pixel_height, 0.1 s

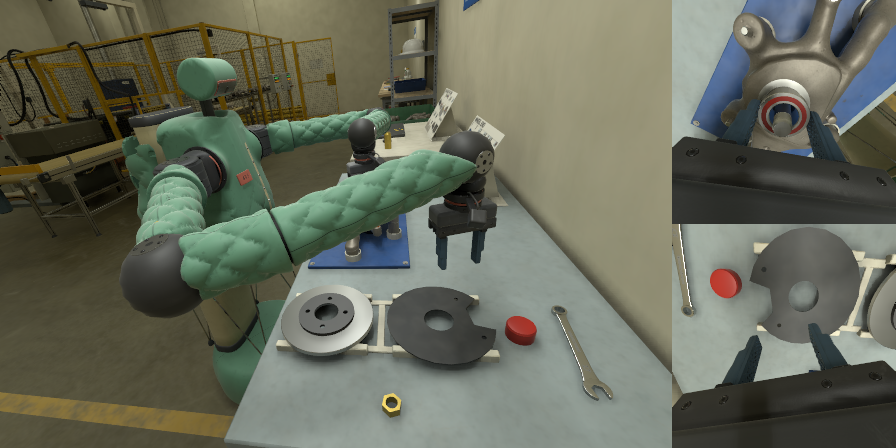R 204 370 511, 1 100 -1, -99 0 -13, 60. L 58 393 946, 1 100 0, -97 1 -25, 59. Base. Camera 535, -6 45 89, 99 12 0

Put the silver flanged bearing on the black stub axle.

R458258165500500500500 L367196140500500500490 B500500500
